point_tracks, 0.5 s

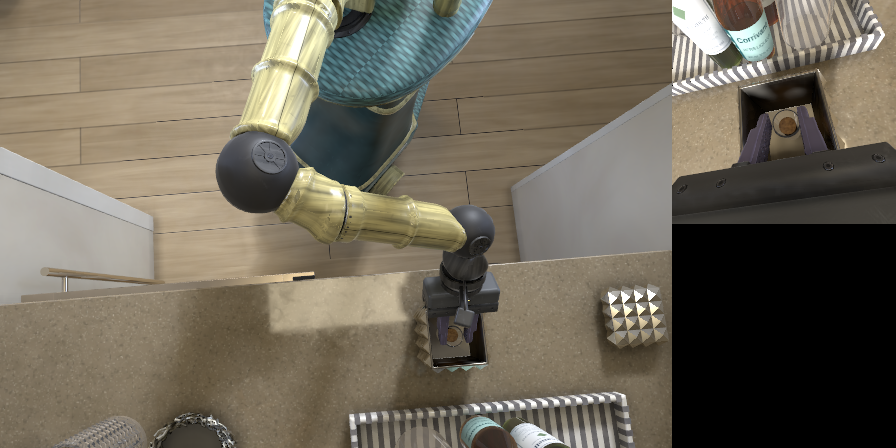R 203 189 856, 7 80 60, -100 9 -1, 32. Camera 1916, 0 -15 -99
0: (460.3, 282.6, 0.784)
1: (469.7, 332.5, 0.856)
2: (439.1, 335.4, 0.855)

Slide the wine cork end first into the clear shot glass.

0: (463.8, 274.3, 0.759)
1: (473.3, 326.6, 0.831)
2: (441.7, 329.6, 0.830)
